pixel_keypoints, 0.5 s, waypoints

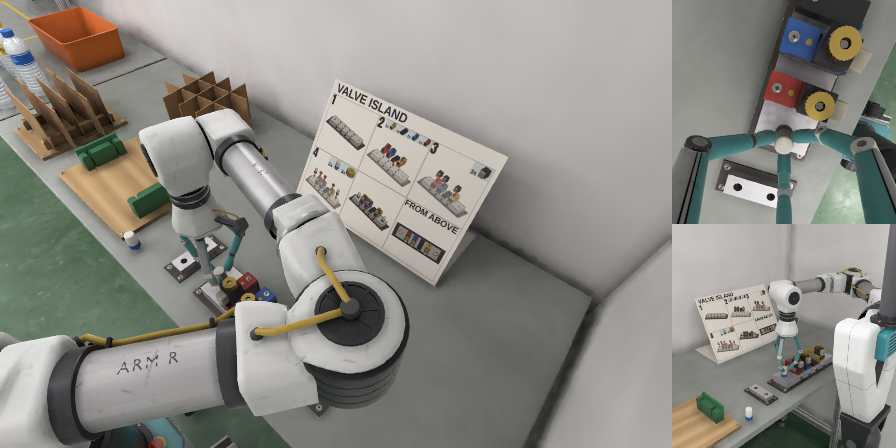R -229 92 739, -2 66 75, -79 45 -42, 19, tips 0 -16 200, 14 8 200, -14 8 200. Base. Camera 696, 2 -66 -75

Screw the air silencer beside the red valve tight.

R368509501389567492378570509t500510496i486492494m515492494
